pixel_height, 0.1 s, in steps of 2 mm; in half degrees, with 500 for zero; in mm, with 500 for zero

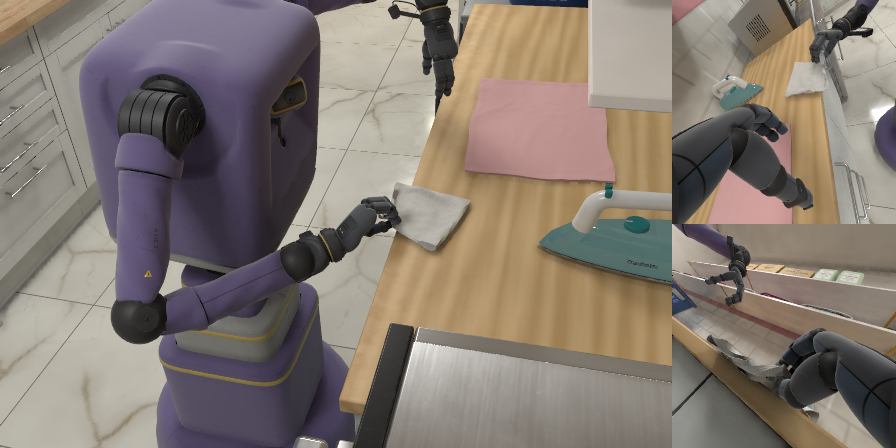R 55 813 1069, 83 44 36, 40 -90 17, 0, tips 17 34 104, 26 48 105, 7 48 105. L 171 684 1392, -2 99 10, -29 -11 95, 75, tips 17 5 106, 26 -86 107, 7 -86 107. Camera 1730, -4 61 79, 100 6 0

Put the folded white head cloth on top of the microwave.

R390220459t501509497i500493497m500497499 L434079523500500500501t500500500i500500500m500500500
